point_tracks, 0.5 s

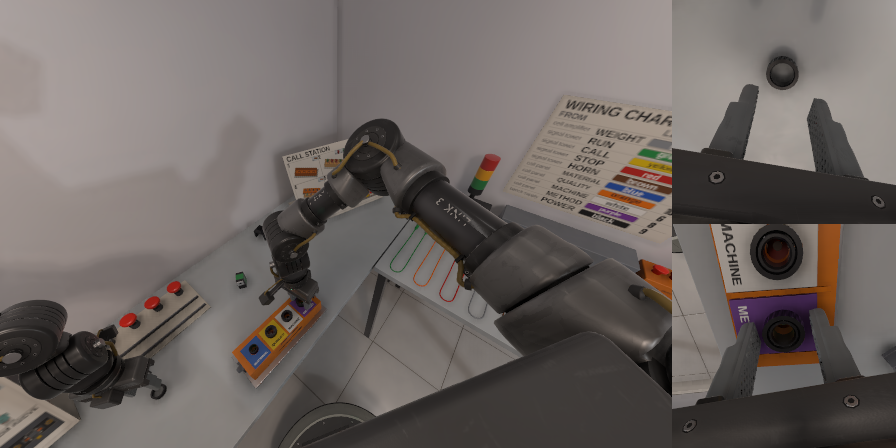R -104 223 668, 0 70 71, -85 -37 36, 40. L -441 375 524, 0 70 71, 97 -18 18, 40. Base. Camera 1458, 0 -70 -71
0: (294.3, 277.6, 0.583)
1: (307.8, 304.6, 0.657)
2: (291.4, 294.5, 0.679)
10: (105.1, 374.5, 0.439)
11: (157.1, 382.5, 0.530)
12: (127.7, 390.6, 0.519)
base: (0.000, 0.000, 0.000)

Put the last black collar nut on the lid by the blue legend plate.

0: (294.6, 277.6, 0.583)
1: (302.7, 300.8, 0.666)
2: (296.7, 298.0, 0.672)
10: (105.3, 374.5, 0.439)
11: (157.3, 382.5, 0.530)
12: (127.9, 390.6, 0.519)
